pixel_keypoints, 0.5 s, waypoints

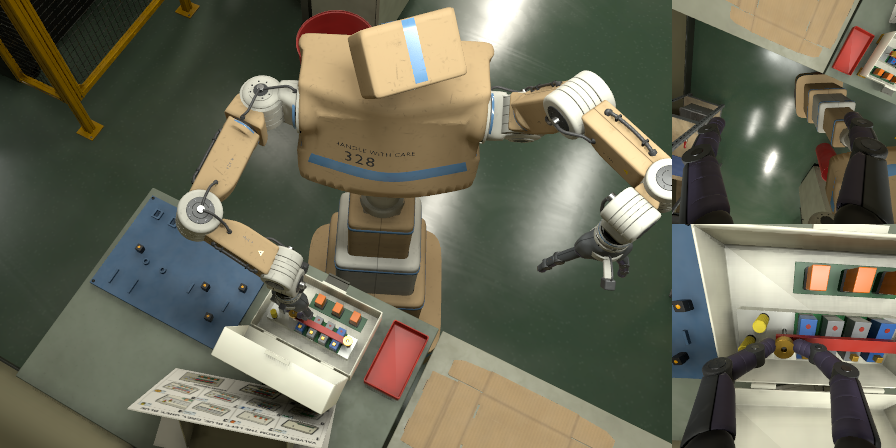R -105 217 1679, 2 42 91, 89 41 -21, 16, tips 0 -16 145, 0 16 146. L 466 86 1281, 1 43 90, -100 -6 5, 126, tips 0 75 146, 0 -74 147. Base. Camera 1718, -1 -43 -90

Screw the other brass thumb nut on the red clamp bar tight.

R453606499457624499457636498t500522489i500467482 L766529500705563500783570500 B500500500
